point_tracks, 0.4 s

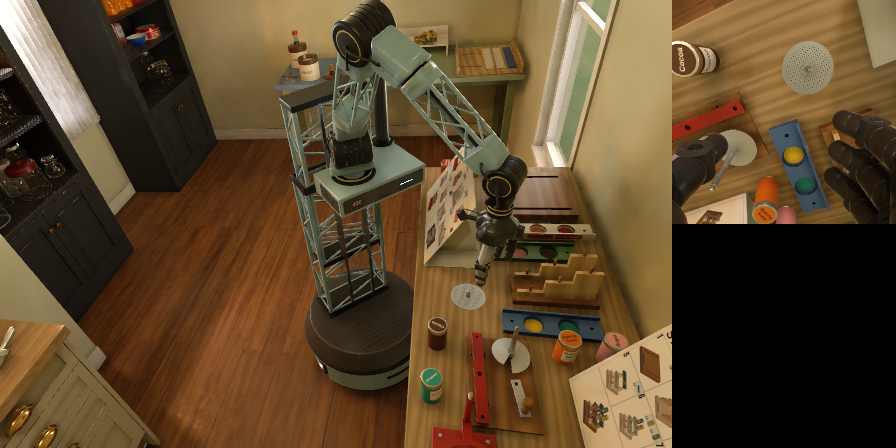R 419 105 1139, 12 76 64, 58 -57 58, 94, tips 0 -65 176, 30 52 178, 0 52 178, -30 52 178. Base. Camera 1084, -12 -76 -64
0: (495.2, 228.5, 1.063)
1: (481.6, 275.4, 1.106)
2: (497.2, 249.2, 1.172)
3: (0.000, -0.065, 0.176)
4: (0.030, 0.052, 0.178)
5: (0.000, 0.052, 0.178)
6: (-0.030, 0.052, 0.178)
base: (0.000, 0.000, 0.000)

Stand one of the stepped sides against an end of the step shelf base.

0: (534.3, 216.4, 1.092)
1: (525.2, 259.8, 1.141)
2: (528.2, 240.2, 1.196)
3: (0.000, -0.049, 0.176)
4: (0.030, 0.033, 0.178)
5: (0.000, 0.033, 0.178)
6: (-0.030, 0.033, 0.178)
